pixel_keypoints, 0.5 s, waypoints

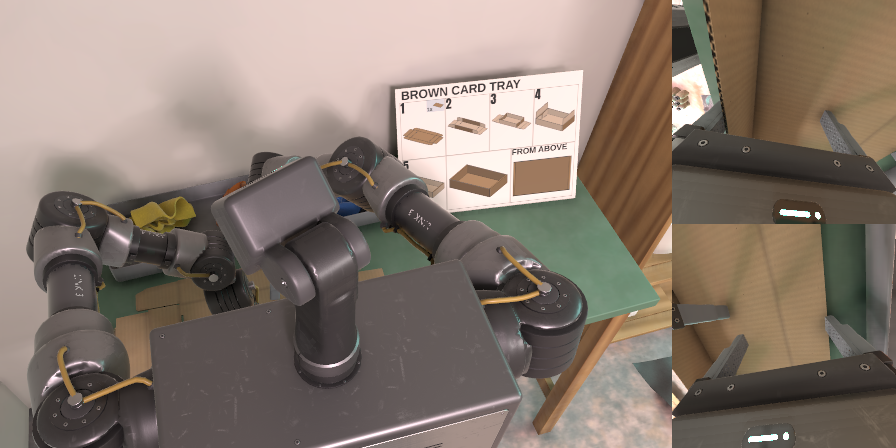R -139 111 1396, -7 81 58, -21 -59 78, 108. L -147 249 1305, 20 61 77, -21 -74 64, 110. Base. Camera 1203, -2 -61 -79

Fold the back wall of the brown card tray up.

R436510498439606499431549498 L409642506423646505432729506 B500500500
